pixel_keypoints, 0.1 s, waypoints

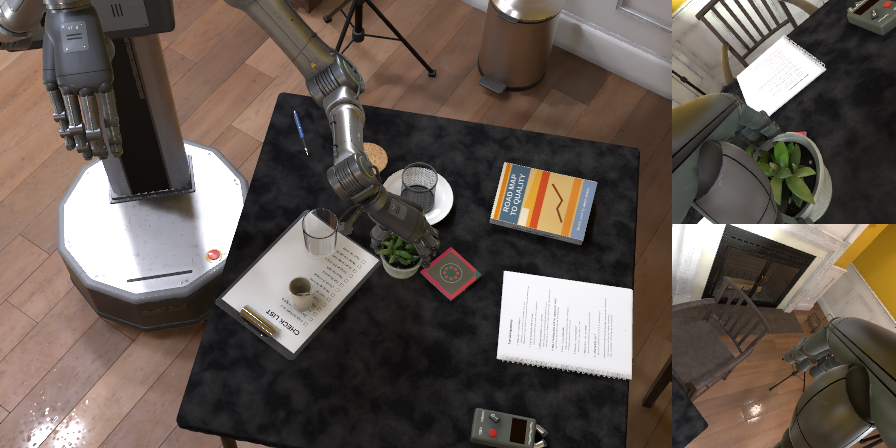R -329 -163 1376, 1 54 84, 17 83 -53, 114, tips 18 -13 147, 25 124 148, 5 125 149, -15 125 145, -33 123 122. L 135 62 2034, 0 54 84, -97 -22 14, 84, tips 18 -13 148, 26 -117 150, 5 -111 149, -15 -109 145, -31 -107 130. Camera 2614, -1 -54 -84

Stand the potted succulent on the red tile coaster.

R255245500271278500275384500 L593490503569529502610542503t501479498i499511502m500510499r500500500l499496498
